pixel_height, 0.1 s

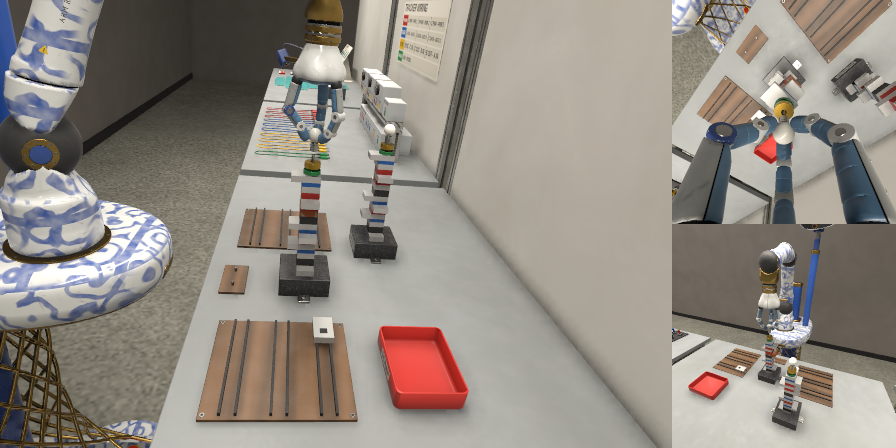R -18 198 775, 0 100 0, 94 0 34, 18, tips 0 -17 145, 14 8 145, -16 9 145. Base. Camera 513, 4 43 90, 99 -10 0

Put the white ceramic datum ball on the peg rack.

R310125327500507500486t500520489i476486483m525486483 B500500500
